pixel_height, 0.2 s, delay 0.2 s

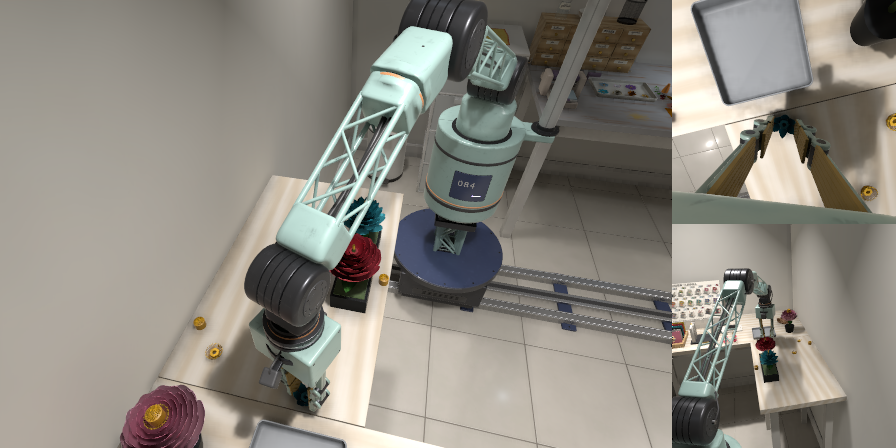R -63 751 306, 0 100 0, -82 0 57, 41. Base. Camera 788, 0 70 71, 100 0 0

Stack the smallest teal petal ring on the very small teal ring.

R303378076500500500495
